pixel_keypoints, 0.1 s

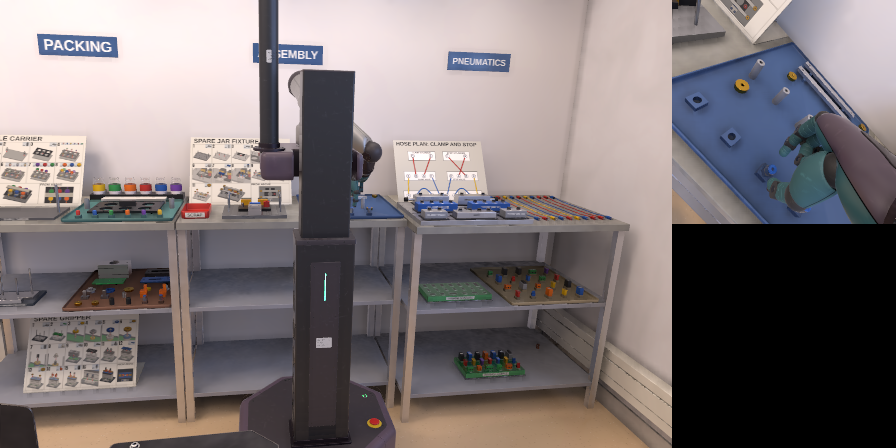R 62 -84 1968, -3 97 25, -41 -24 88, 17, tips 15 24 124, 16 69 125, 6 44 75, -10 40 66, -21 39 59. Base. Camera 472, 3 -97 -25

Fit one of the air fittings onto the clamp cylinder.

R516428502516475505514472500t500500500i500500500m499500500r500500500l500500500 B500500500
